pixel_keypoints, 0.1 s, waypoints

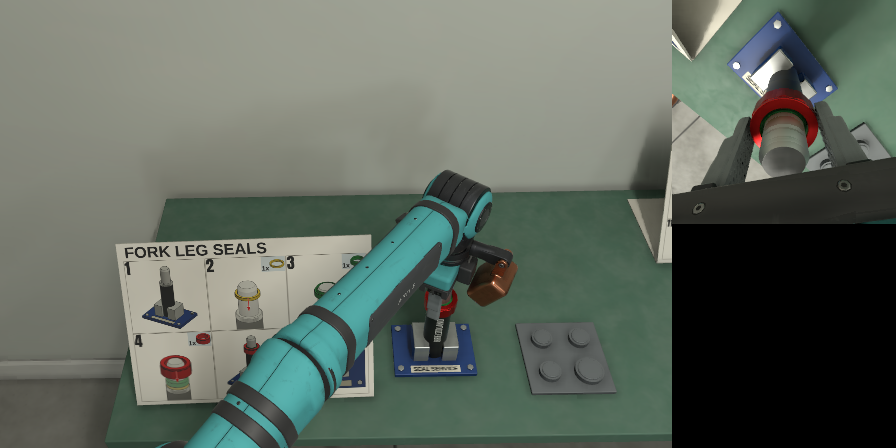R 178 126 1088, 2 69 72, 47 -64 60, 55. Base. Camera 1041, -2 -69 -72

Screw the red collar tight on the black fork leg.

R611540500586616515621601486 B500500500
